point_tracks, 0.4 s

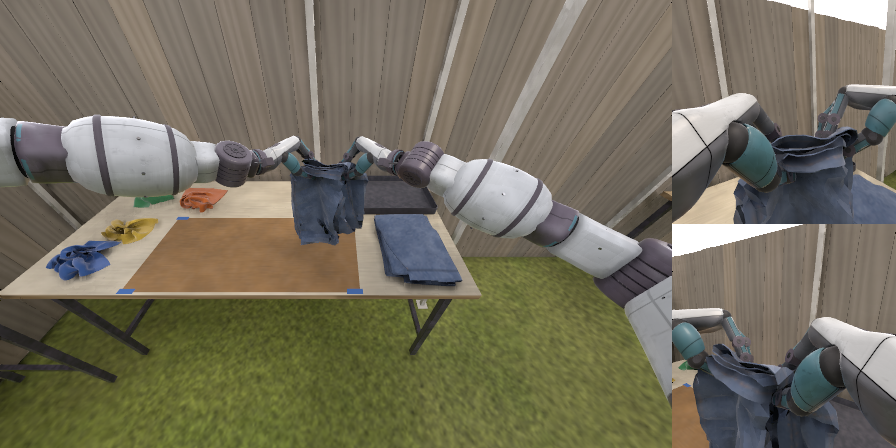R 23 -173 708, -65 35 68, -18 -93 31, 6, tips 19 35 154, 33 60 154, 6 64 155. L -70 -175 709, 64 35 68, -18 94 -30, 7, tips 20 -35 154, 30 -62 155, 5 -64 156. Base. Head 0 42. Camera 1551, 0 -74 -67
0: (371.1, 146.1, 0.626)
1: (343.3, 171.8, 0.704)
2: (341.6, 164.6, 0.712)
3: (0.019, 0.035, 0.154)
4: (0.033, 0.060, 0.154)
5: (0.006, 0.064, 0.155)
10: (282.4, 145.6, 0.627)
11: (311.9, 171.5, 0.704)
12: (313.7, 164.1, 0.713)
13: (0.020, -0.035, 0.154)
14: (0.030, -0.062, 0.155)
15: (0.005, -0.064, 0.156)
base: (0.000, 0.000, 0.000)
head: (-0.001, 0.732)

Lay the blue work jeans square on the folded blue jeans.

0: (371.8, 145.9, 0.626)
1: (343.6, 170.9, 0.704)
2: (342.3, 165.4, 0.710)
3: (0.024, 0.070, 0.143)
4: (0.029, 0.043, 0.146)
5: (0.007, 0.054, 0.150)
10: (282.4, 145.3, 0.626)
11: (312.1, 170.3, 0.705)
12: (313.5, 164.9, 0.711)
13: (0.024, -0.069, 0.143)
14: (0.029, -0.044, 0.147)
15: (0.007, -0.052, 0.150)
base: (0.004, -0.064, -0.002)
head: (-0.001, 0.731)
